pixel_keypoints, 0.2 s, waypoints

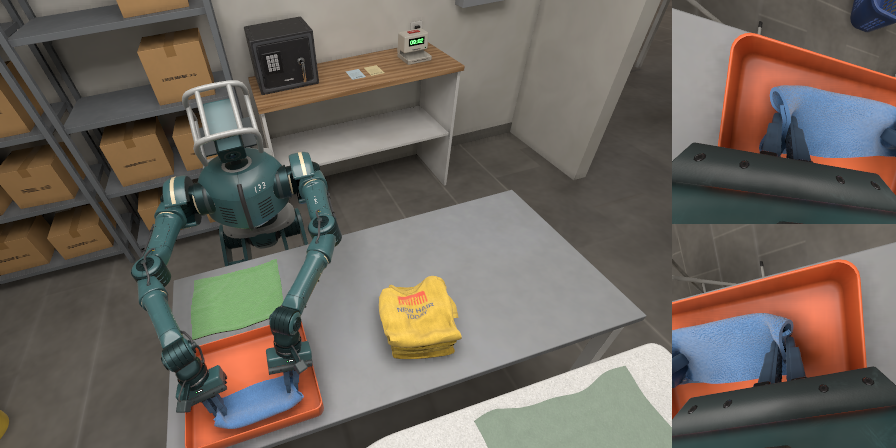R -297 482 982, 33 84 42, -91 41 -9, 7. L -116 430 1013, 3 93 38, -97 12 -22, 8. Base. Camera 1818, -9 -73 -68

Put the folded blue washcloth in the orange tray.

R362732500393771501374785499 L452686500446744498466737503 B500500500
